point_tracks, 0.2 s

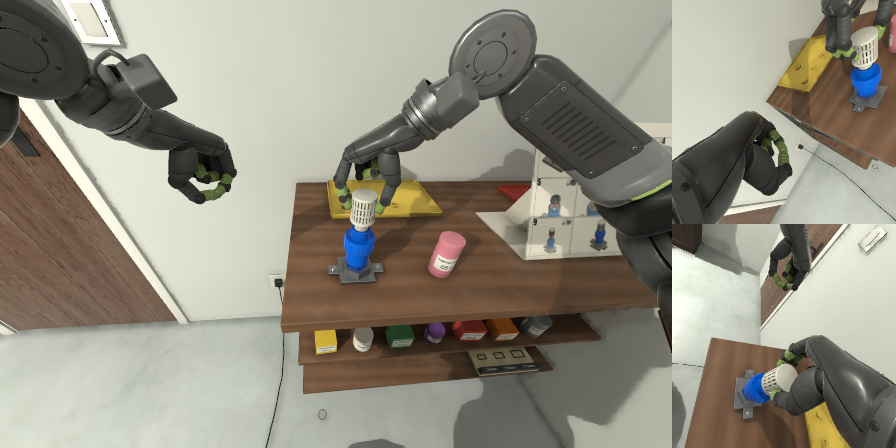R 45 -35 368, -4 79 61, -92 -27 30, 34, tips 14 21 124, 24 69 125, 6 70 125, -10 43 56, -22 42 51. L -189 -39 354, -4 79 61, -38 55 -74, 0, tips 17 -40 106, 19 -50 107, 7 -44 67, -10 -42 59, -21 -41 54. Base. Head -8 22. Camera 1204, 3 -79 -61
0: (372.6, 124.1, 0.295)
1: (378.5, 205.7, 0.360)
2: (347.2, 197.8, 0.376)
3: (0.014, 0.021, 0.124)
4: (0.024, 0.069, 0.125)
5: (0.006, 0.070, 0.125)
6: (-0.010, 0.043, 0.056)
7: (-0.022, 0.042, 0.051)
10: (187.7, 116.3, 0.281)
11: (210.1, 201.6, 0.347)
12: (220.0, 195.6, 0.361)
13: (0.017, -0.040, 0.106)
14: (0.019, -0.050, 0.107)
15: (0.007, -0.044, 0.067)
16: (-0.010, -0.042, 0.059)
17: (-0.021, -0.041, 0.054)
base: (0.000, 0.000, 0.000)
head: (-0.132, 0.386)

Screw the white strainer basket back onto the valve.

0: (372.3, 125.8, 0.297)
1: (373.7, 205.6, 0.364)
2: (351.2, 199.9, 0.375)
3: (0.016, 0.050, 0.115)
4: (0.022, 0.055, 0.121)
5: (0.005, 0.055, 0.120)
7: (-0.021, 0.042, 0.051)
10: (187.7, 116.2, 0.281)
11: (210.2, 201.5, 0.346)
12: (220.0, 195.6, 0.361)
13: (0.017, -0.043, 0.104)
14: (0.019, -0.048, 0.106)
16: (-0.010, -0.041, 0.060)
17: (-0.021, -0.040, 0.054)
